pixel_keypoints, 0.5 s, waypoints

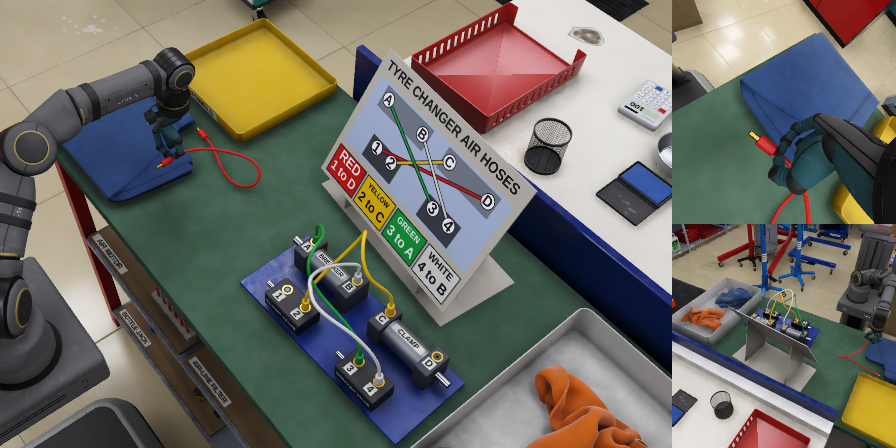R -328 -135 1622, 28 87 41, -65 -14 75, 0, tips 16 30 91, 18 45 92, 6 38 53. Base. Camera 1315, 4 -61 -80

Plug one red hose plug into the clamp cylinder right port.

R300384458347436475340439474t499508496i499493496m500500500 B500500500
